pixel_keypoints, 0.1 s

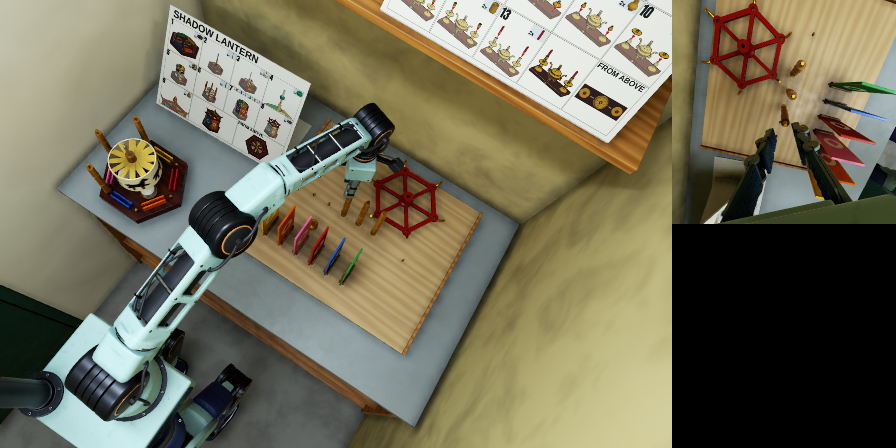R 34 -97 1241, -13 34 93, -4 94 -35, 30. Base. Camera 1321, 12 -33 -93

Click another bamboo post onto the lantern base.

R524410500516429500515456500 B500500500
